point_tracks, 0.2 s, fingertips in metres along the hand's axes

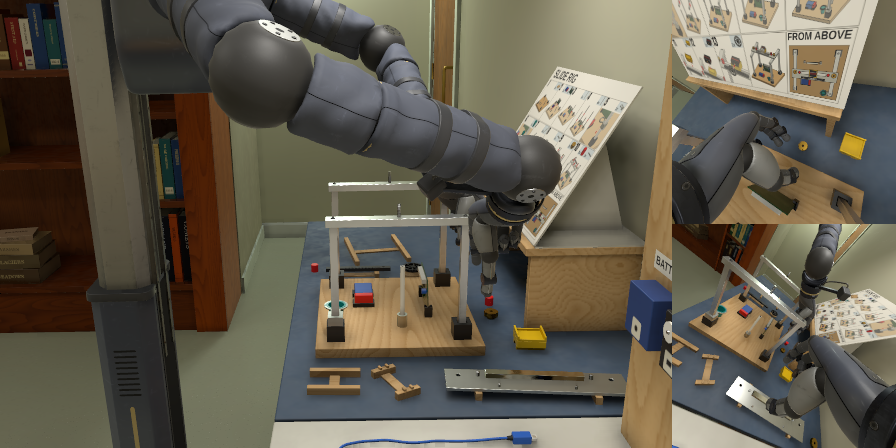R 200 64 897, 3 89 46, 1 -46 89, 41, tips 15 8 125, 15 86 126, 6 43 74, -10 40 66, -22 39 59. L 247 44 1169, 6 100 -1, -69 4 -72, 41, tips 15 -19 125, 24 -75 125, 6 -75 125, -10 -40 66, -22 -39 59. Base. Camera 1362, -2 -95 -30
0: (487.8, 190.3, 0.841)
1: (485.0, 281.9, 0.869)
2: (476.8, 258.4, 0.924)
3 thumb: (0.015, 0.008, 0.125)
4 index: (0.015, 0.086, 0.126)
5 middle: (0.006, 0.043, 0.074)
6 ring: (-0.010, 0.040, 0.066)
7 little: (-0.022, 0.039, 0.059)
10: (468.5, 180.8, 1.170)
11: (463.5, 248.8, 1.147)
12: (481.9, 246.5, 1.191)
13 thumb: (0.015, -0.019, 0.125)
14 index: (0.024, -0.075, 0.125)
15 middle: (0.006, -0.075, 0.125)
16 ring: (-0.010, -0.040, 0.066)
17 little: (-0.022, -0.039, 0.059)
base: (0.000, 0.000, 0.000)

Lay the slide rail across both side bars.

0: (487.7, 190.6, 0.841)
1: (484.8, 282.1, 0.870)
2: (476.7, 258.8, 0.924)
3 thumb: (0.015, 0.009, 0.125)
7 little: (-0.021, 0.039, 0.059)
10: (468.2, 192.4, 1.175)
11: (463.3, 260.3, 1.152)
12: (481.7, 257.6, 1.196)
15 middle: (0.006, -0.074, 0.125)
17 little: (-0.021, -0.039, 0.059)
